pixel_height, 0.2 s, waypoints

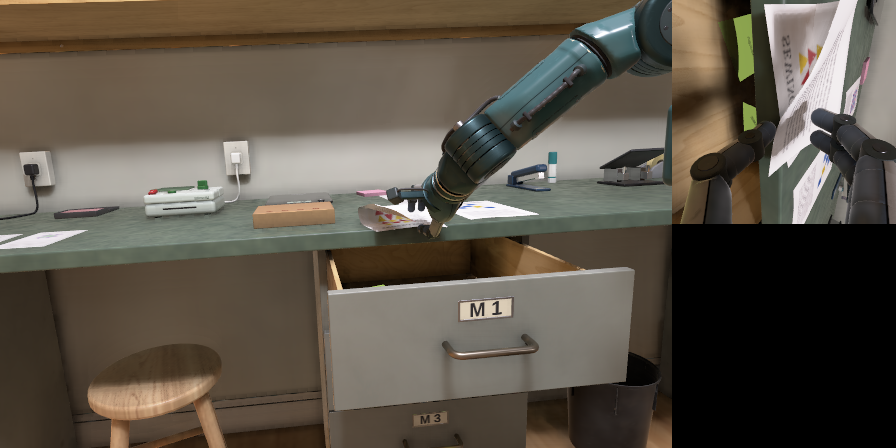R 142 136 725, -17 54 82, -11 -84 53, 25, tips 0 -13 122, 10 26 123, -10 26 123. Camera 336, -1 18 98, 100 5 0

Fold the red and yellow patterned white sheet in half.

R419214209500500500499i500500500m500500500
